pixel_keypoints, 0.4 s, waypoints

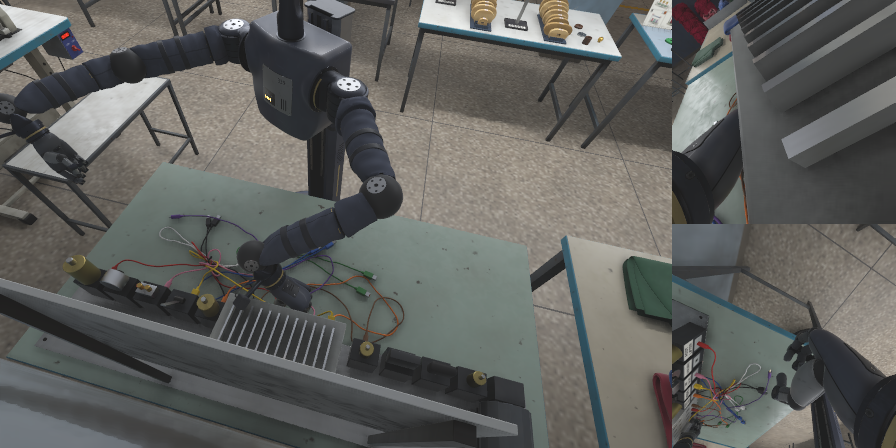R -716 -129 905, 83 56 8, -36 41 84, 10, tips 18 29 107, 18 65 108, 6 43 74, -10 41 66, -22 40 59. L -109 248 828, -11 71 69, -96 -26 12, 0, tips 16 -37 106, 18 -57 108, 6 -45 62, -10 -42 56, -22 -41 51. Base. Camera 862, 5 -57 -82

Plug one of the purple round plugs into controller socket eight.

R210395500245426496250437504t500500499i500501500m500500500r500500500l500500500 L457606497453643496460647496t504483489i504517488m500501501r500501501l501501501
